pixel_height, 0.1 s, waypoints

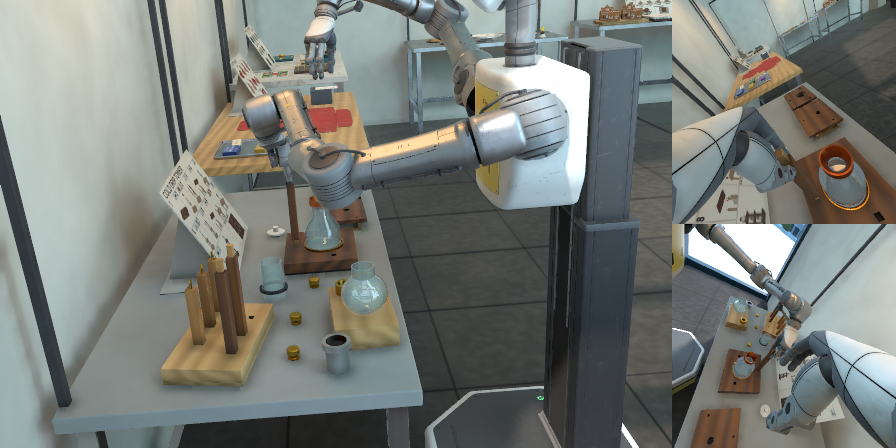R -50 261 1906, 0 100 0, -43 0 -90, 73, tips 11 6 134, 26 95 136, 7 95 136, -11 43 71. L -158 493 1685, 16 99 6, 6 5 -100, 5, tips 16 -35 134, 17 -65 135, 7 -49 68, -11 -47 60. Base. Camera 727, -3 35 94, 100 7 0

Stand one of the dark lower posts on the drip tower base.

R324070465500500500501t500500500i500500500m500500500r500500500 L289179224500500500495t502472488i505526488m500501500r500501500 B500500499
